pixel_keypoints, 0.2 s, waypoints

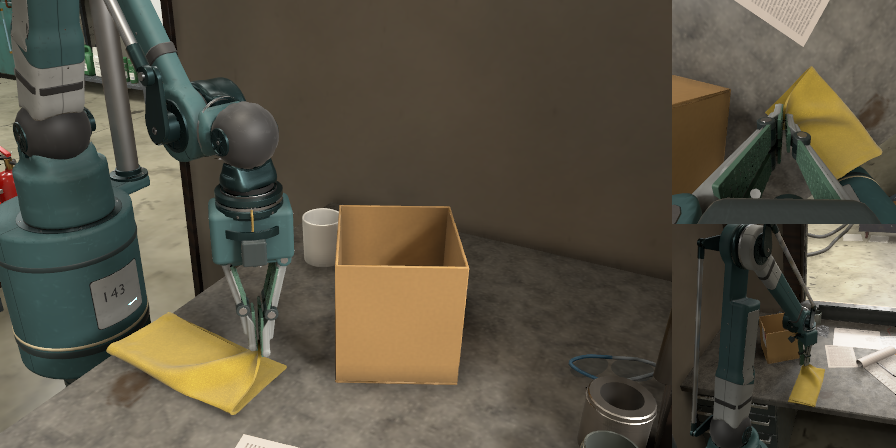R -115 161 929, 0 90 43, -98 8 -17, 3. Camera 622, 0 -90 -44

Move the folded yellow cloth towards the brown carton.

R425571516436674516424676516
